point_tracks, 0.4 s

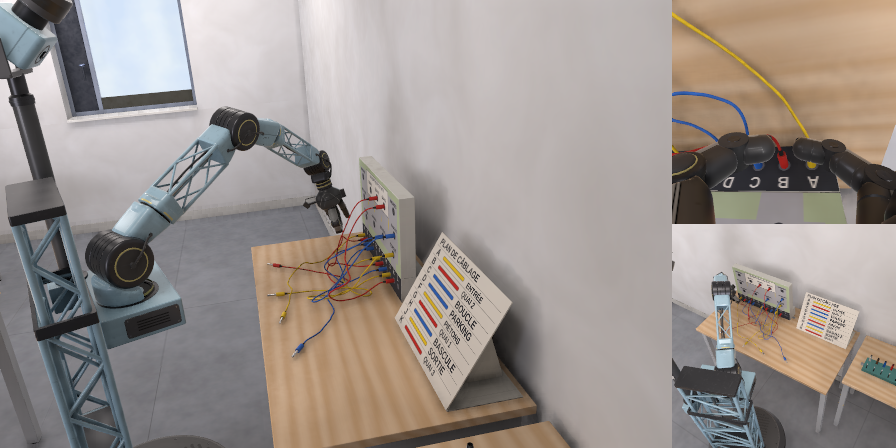R 18 23 2111, 33 90 28, 3 -30 95, 16, tips 0 -21 158, 30 125 157, 0 19 160, -30 124 157. Base. Camera 888, -7 -93 -37
0: (329.2, 200.5, 2.078)
1: (339.5, 230.3, 2.094)
2: (339.7, 227.4, 2.128)
3: (0.000, -0.021, 0.158)
4: (0.030, 0.125, 0.157)
5: (0.000, 0.019, 0.160)
6: (-0.030, 0.124, 0.157)
base: (0.000, 0.000, 0.000)

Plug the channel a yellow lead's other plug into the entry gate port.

0: (311.2, 199.9, 2.008)
1: (319.2, 231.6, 2.022)
2: (322.0, 228.3, 2.055)
3: (0.000, -0.020, 0.158)
4: (0.030, 0.124, 0.157)
5: (0.000, 0.018, 0.160)
